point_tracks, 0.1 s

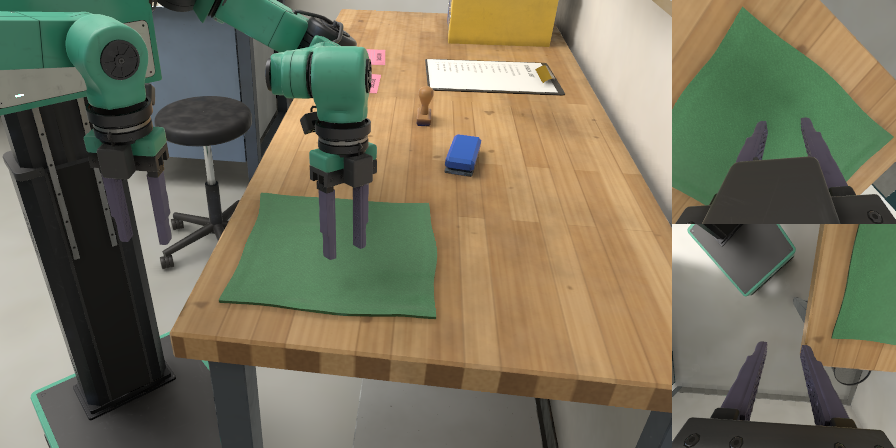R -241 10 768, 0 84 55, 99 8 -11, 40. L 12 27 833, 2 90 43, -80 27 -54, 40. Camera 531, 1 -84 -55
0: (126.2, 144.7, 0.702)
1: (121.0, 229.3, 0.771)
2: (166.7, 233.0, 0.765)
10: (342.5, 159.6, 0.781)
11: (326.1, 249.5, 0.817)
12: (360.9, 236.7, 0.849)

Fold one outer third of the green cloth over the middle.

0: (126.0, 144.8, 0.702)
1: (120.8, 229.4, 0.771)
2: (166.5, 233.1, 0.764)
10: (356.8, 160.8, 0.772)
11: (338.6, 252.6, 0.803)
12: (377.1, 242.7, 0.830)
